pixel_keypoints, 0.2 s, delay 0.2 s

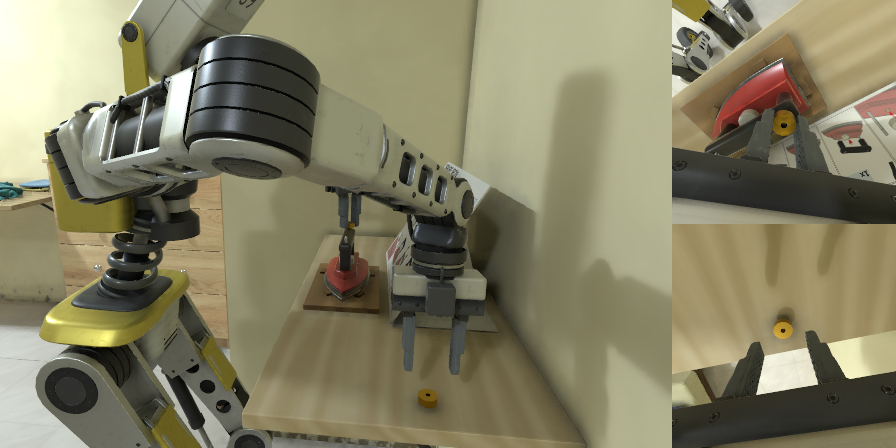R 124 179 534, -3 99 14, 99 5 -9, 48. L 31 -5 954, -2 97 24, 78 -14 62, 23. Base. Camera 363, 2 -97 -24

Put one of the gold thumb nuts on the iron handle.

R600569500 L514421501522494507502500494 B500500500
